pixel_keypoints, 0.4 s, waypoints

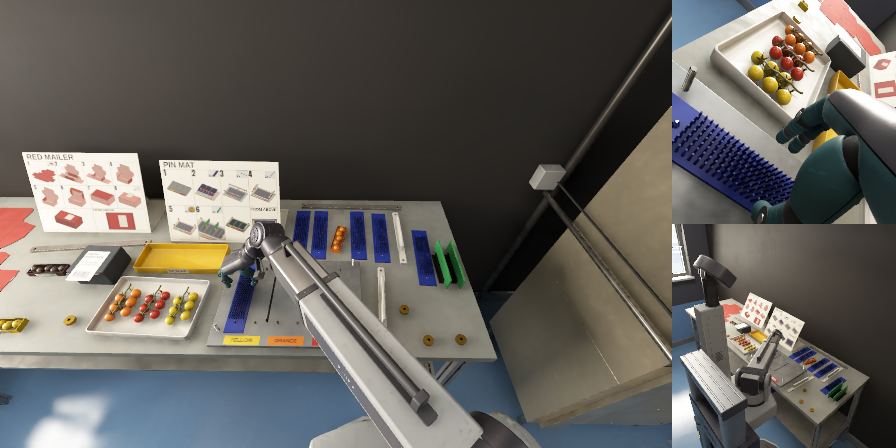R -288 177 868, -1 69 72, -100 -1 0, 58, tips 15 11 122, 23 84 123, 6 83 122, -8 31 73, -18 31 65. Base. Head 1 46. Camera 832, 0 -70 -72

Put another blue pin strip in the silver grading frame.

R414514535435553532408552532t500499500i501500501m500501500r500501504l500501505 B500500500 E500500
